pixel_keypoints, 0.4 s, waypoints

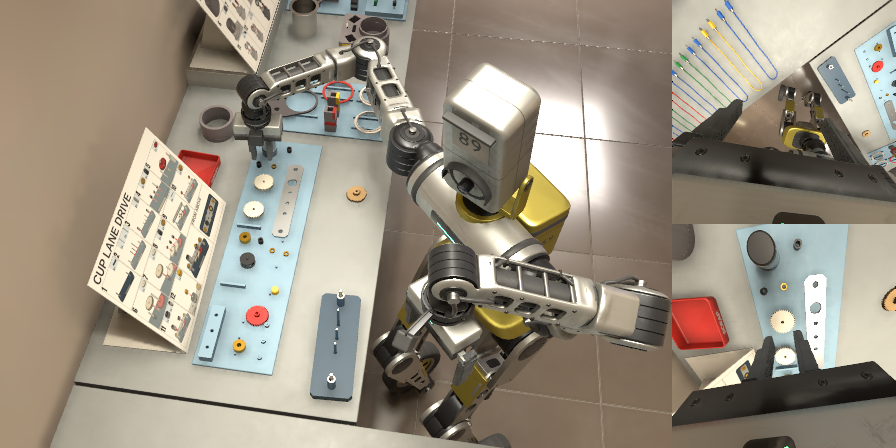R -181 -171 1804, 1 59 81, 100 4 -5, 27. L 151 184 1109, 1 59 81, -52 -69 50, 110. Base. Camera 1482, -1 -59 -81

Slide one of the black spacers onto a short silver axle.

R415331533411380531429382531 L607622500 B500500500
